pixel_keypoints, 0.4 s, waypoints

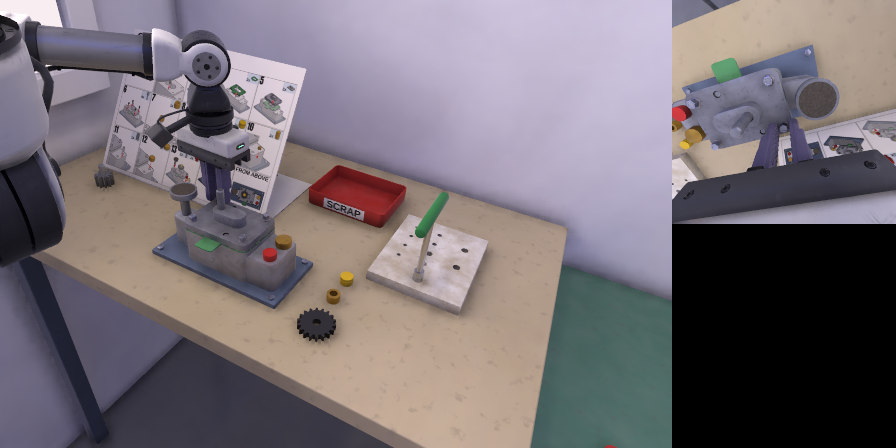R -199 -49 766, -7 81 58, -86 -34 38, 16. Base. Camera 517, 7 -81 -58

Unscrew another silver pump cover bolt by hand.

R375357500388460502376452498 B500500500
